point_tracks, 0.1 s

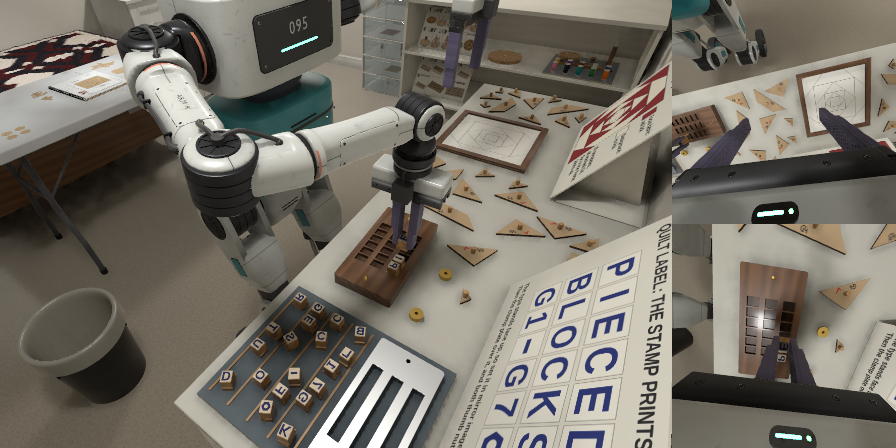R 134 30 744, 4 74 67, 84 34 -43, 18. L 299 -359 896, 4 74 67, 63 -54 56, 128. Base. Camera 1387, -4 -74 -67
0: (408.9, 189.4, 0.663)
1: (394.5, 234.9, 0.752)
2: (412.3, 241.8, 0.736)
10: (471.9, 15.1, 0.815)
11: (474.9, 61.8, 0.937)
12: (447.0, 81.7, 0.855)
base: (0.000, 0.000, 0.000)

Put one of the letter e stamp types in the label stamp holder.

0: (407.8, 194.2, 0.670)
1: (395.2, 239.2, 0.758)
2: (410.0, 245.0, 0.744)
10: (471.8, 15.1, 0.815)
11: (474.9, 61.8, 0.937)
12: (446.9, 81.7, 0.855)
